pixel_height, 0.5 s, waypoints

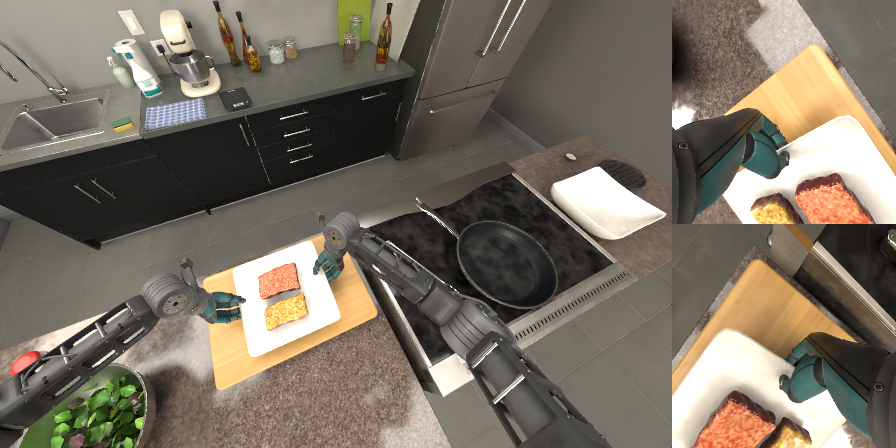R -69 686 239, -71 60 -38, 58 80 17, 0, tips 17 53 117, 21 65 125, 4 68 125, -12 72 122. L -274 686 154, 75 61 27, 53 -79 31, 0, tips 18 -53 118, 22 -63 124, 4 -66 126, -13 -70 122. Base. Head -3 58. Camera 764, 0 85 52, 100 0 0

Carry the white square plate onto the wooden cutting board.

R312274060503500502500t504508495i499490497m500493497r500498500 L245300060504499501500t504491495i499509497m500509496r500502499 B500500500
